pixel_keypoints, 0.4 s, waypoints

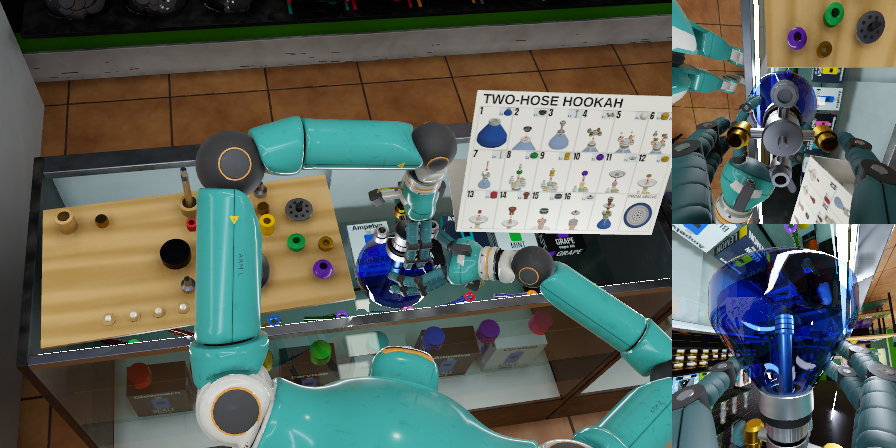R 130 62 1282, -89 -5 45, -31 80 -51, 92, tips 0 -53 146, 12 63 147, -12 50 147. L 126 9 1206, -7 53 85, -15 -84 51, 116, tips 0 67 146, 12 -66 147, -12 -66 148. Base. Camera 1190, 7 -53 -84

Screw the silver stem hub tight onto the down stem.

R629557504573519502561583508t500519500i500486502m500485500 L581448500578469496562545505t500483503i500513502m500513502 B499500500
